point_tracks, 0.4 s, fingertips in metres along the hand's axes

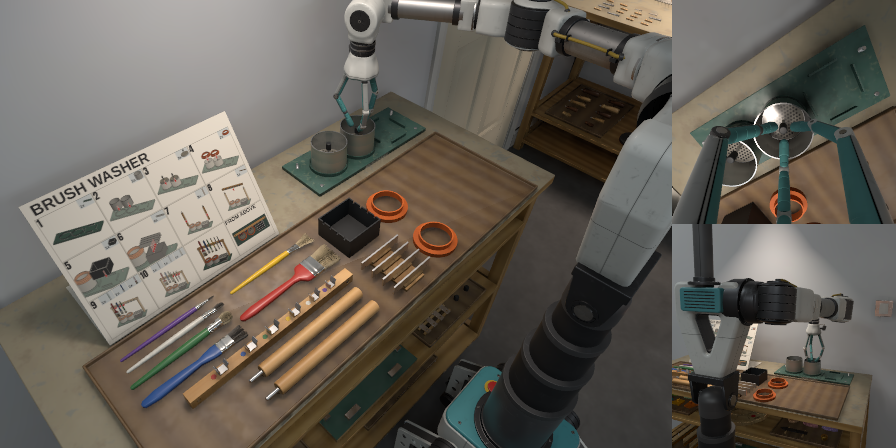R 59 -266 1320, -2 70 72, 96 22 -19, 23, tips 0 -18 200, 15 9 200, -15 9 199. Base. Camera 851, 2 -70 -72
0: (359.5, 82.2, 1.234)
1: (349.3, 121.4, 1.324)
2: (364.8, 124.3, 1.316)
3 thumb: (0.000, -0.018, 0.200)
4 index: (0.015, 0.009, 0.200)
5 middle: (-0.015, 0.009, 0.199)
base: (0.000, 0.000, 0.000)

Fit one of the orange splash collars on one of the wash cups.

0: (363.7, 76.2, 1.183)
1: (345.7, 116.0, 1.277)
2: (376.4, 121.7, 1.262)
3 thumb: (0.000, -0.040, 0.200)
4 index: (0.034, 0.020, 0.200)
5 middle: (-0.034, 0.020, 0.199)
